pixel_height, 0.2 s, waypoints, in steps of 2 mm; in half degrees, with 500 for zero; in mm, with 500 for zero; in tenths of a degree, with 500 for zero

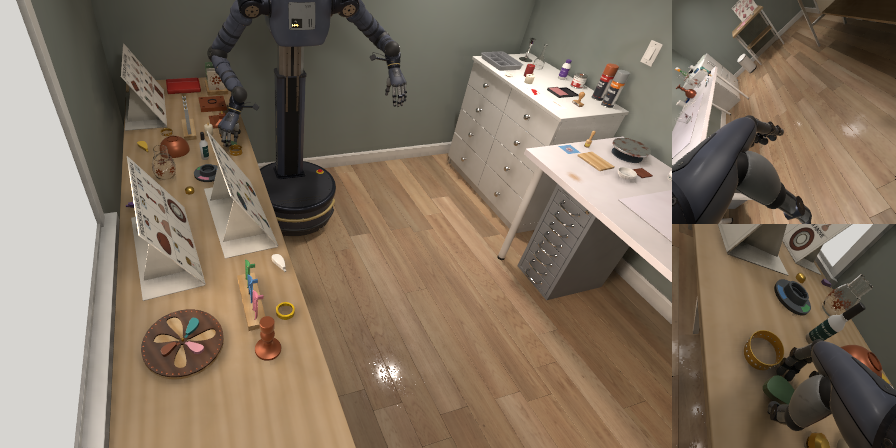R -406 1113 1839, 0 100 0, -42 0 -91, 36, tips 15 21 124, 24 72 125, 6 73 125, -10 40 66, -21 39 59. L 334 918 2011, 0 100 0, -30 0 96, 96, tips 15 12 123, 21 -106 124, 4 -106 125, -13 -107 122, -28 -104 102. Base. Camera 1890, 5 65 76, 100 -7 0

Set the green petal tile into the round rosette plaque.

R231142389500500500490t500505500i500495500m500495500r500500500l500500499 L390098486 B500500500
